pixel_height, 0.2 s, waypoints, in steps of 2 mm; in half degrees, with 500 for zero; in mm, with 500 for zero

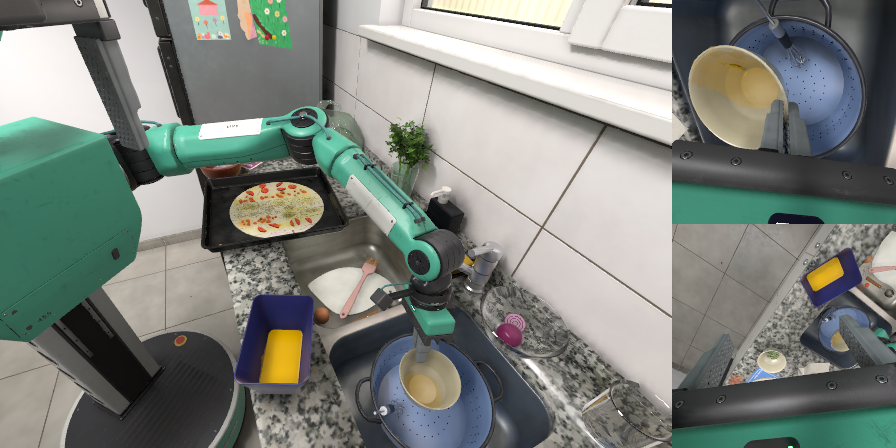R -178 98 167, 0 100 0, 37 0 93, 110. L 177 537 277, 3 96 -29, -13 29 95, 3. Camera 1479, 2 64 77, 100 -4 0

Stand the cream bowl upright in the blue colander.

R045165690 L428365446500487499497
